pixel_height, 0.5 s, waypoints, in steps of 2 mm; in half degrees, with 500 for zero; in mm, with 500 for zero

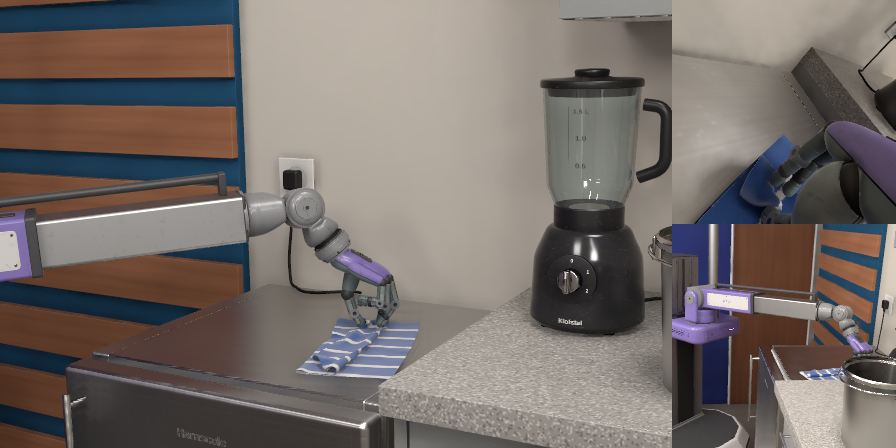R 49 465 1637, 0 100 0, 100 0 2, 19, tips 15 31 122, 24 65 123, 7 64 123, -8 32 78, -18 32 70. Camera 1332, 0 18 98, 100 2 0

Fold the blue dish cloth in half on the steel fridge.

R371319433500500500487t500507500i500495499m500492500r500500500l500500500
